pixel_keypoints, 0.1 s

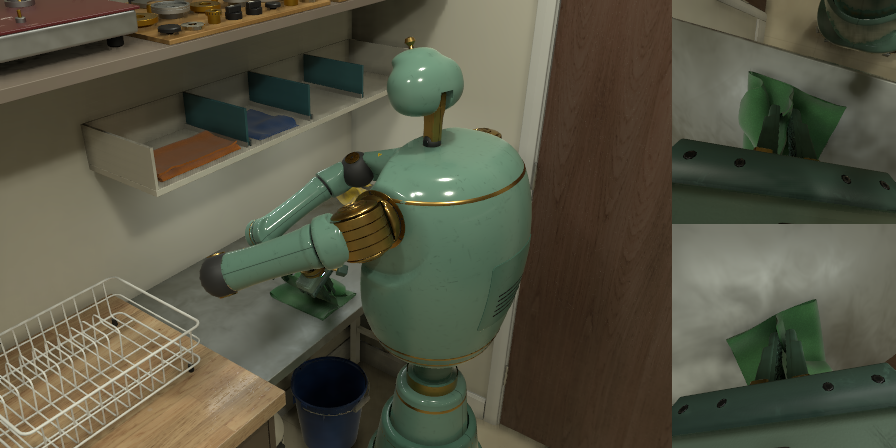R -137 139 1855, 22 56 80, 53 -76 38, 7. L -20 182 1774, 30 59 75, -53 76 -38, 12. Base. Camera 1919, -1 -88 -48

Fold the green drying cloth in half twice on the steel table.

R436545499445585499453570500 L475569500488610501493600499 B500500500
